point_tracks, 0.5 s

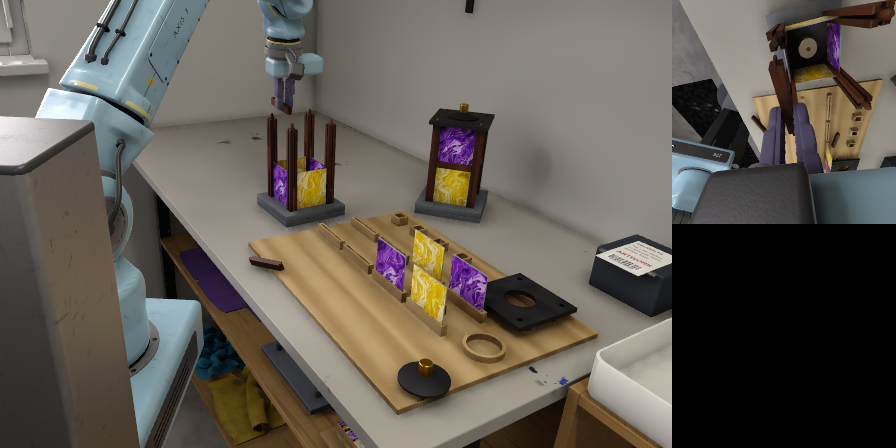R -105 -237 1130, -7 87 48, 85 -20 49, 9. Base. Camera 504, 3 -91 -42
0: (282.8, 37.8, 1.072)
1: (274.3, 101.9, 1.123)
2: (287.6, 100.5, 1.137)
base: (0.000, 0.000, 0.000)

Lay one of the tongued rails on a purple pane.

0: (282.9, 45.1, 1.078)
1: (276.5, 108.3, 1.132)
2: (285.7, 107.2, 1.142)
